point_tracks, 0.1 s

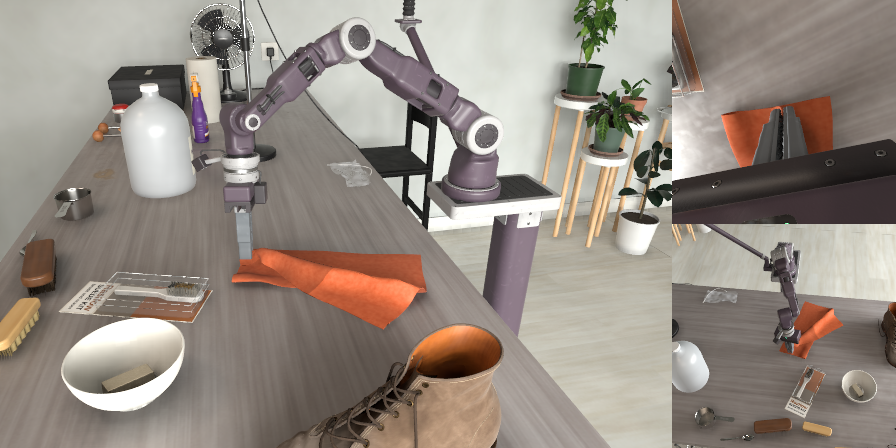R -174 53 991, 0 95 32, 0 -32 95, 3. Camera 510, 0 -90 -44
0: (241.3, 190.7, 0.952)
1: (244.2, 252.7, 0.980)
2: (246.1, 248.3, 1.001)

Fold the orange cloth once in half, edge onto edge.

0: (239.8, 191.6, 0.947)
1: (242.9, 253.5, 0.977)
2: (245.1, 248.2, 1.001)
